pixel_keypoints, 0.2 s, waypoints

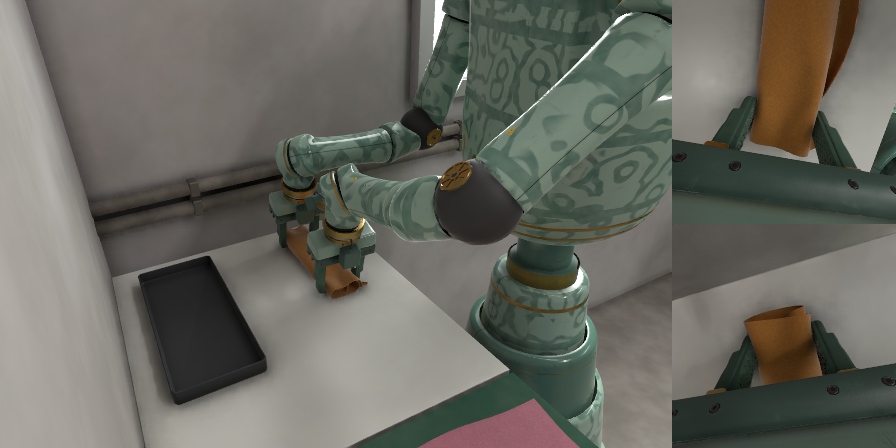R -82 28 1077, -7 74 67, 91 -24 35, 58. L 4 104 928, -6 74 67, 91 -23 34, 60. Base. Camera 548, -4 -88 -48

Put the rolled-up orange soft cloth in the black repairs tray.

R460454500445525502474513499 L503514499515576498481592502 B500500500
